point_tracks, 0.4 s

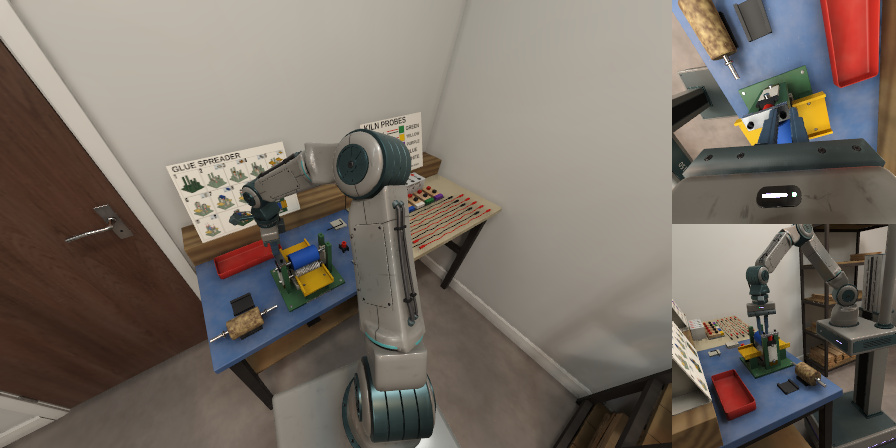R -200 82 740, 0 74 67, -29 -64 71, 16. Base. Camera 1543, 0 -75 -66
0: (267.0, 220.6, 0.660)
1: (274.9, 251.7, 0.728)
2: (273.8, 243.9, 0.753)
base: (0.000, 0.000, 0.000)

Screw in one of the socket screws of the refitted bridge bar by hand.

0: (266.9, 220.6, 0.660)
1: (279.2, 248.9, 0.737)
2: (269.5, 246.5, 0.745)
